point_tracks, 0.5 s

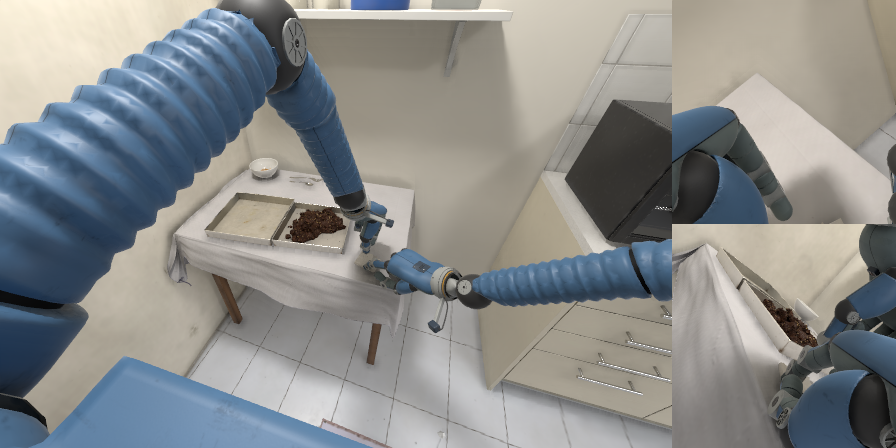R 189 209 917, -12 49 86, -62 -72 32, 0, tips 56 124 151, 50 175 193, 9 64 103, -19 60 95. L 118 71 958, -2 79 62, -46 54 -70, 7, tips 26 -51 197, 29 -99 200, 11 -70 120, -18 -64 106. Camera 1480, 0 -77 -64
0: (402.2, 272.4, 0.814)
1: (392.4, 286.4, 0.914)
2: (388.4, 281.8, 0.921)
3: (0.056, 0.124, 0.151)
4: (0.050, 0.175, 0.193)
5: (0.009, 0.064, 0.103)
6: (-0.019, 0.060, 0.095)
10: (371.7, 215.8, 0.884)
11: (366.7, 245.1, 0.948)
12: (369.6, 240.5, 0.967)
13: (0.026, -0.051, 0.197)
14: (0.029, -0.099, 0.200)
15: (0.011, -0.070, 0.120)
16: (-0.018, -0.064, 0.106)

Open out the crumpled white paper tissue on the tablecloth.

0: (402.1, 272.5, 0.814)
1: (392.5, 286.6, 0.914)
2: (388.4, 281.9, 0.921)
4: (0.050, 0.174, 0.193)
6: (-0.019, 0.060, 0.094)
10: (359.0, 210.7, 0.855)
11: (355.5, 240.6, 0.924)
12: (359.0, 235.9, 0.942)
13: (0.026, -0.050, 0.198)
15: (0.011, -0.070, 0.119)
